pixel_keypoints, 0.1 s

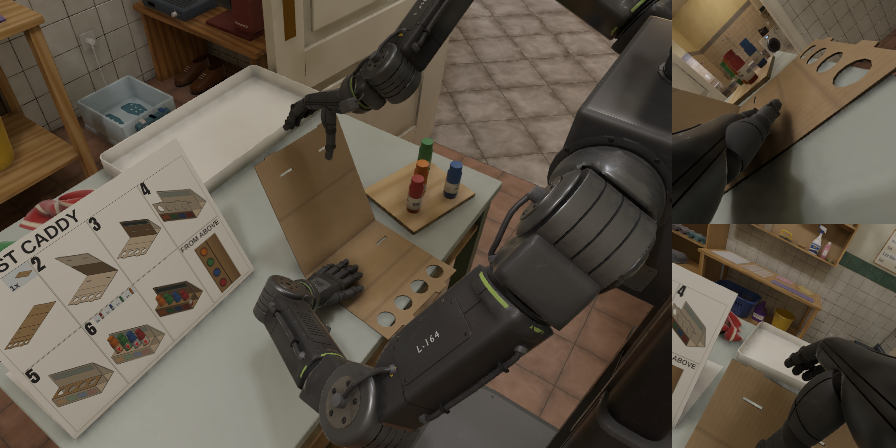R -48 -149 937, -32 75 58, -73 -58 36, 81, tips 13 -10 103, 18 89 104, 4 90 105, -10 90 102, -24 88 86. L -2 165 1042, 14 57 81, -57 71 -41, 25, tips 46 -87 62, 21 -119 83, 3 -130 85, -17 -127 75, -34 -103 72. Base. Camera 838, 1 -69 -72

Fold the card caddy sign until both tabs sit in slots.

R493275511491388512454346509t500500500i500500500m500500500r500500500l500501500 L490571515494626514502610509i502506506m501512512r500500499l501500499 B496508500
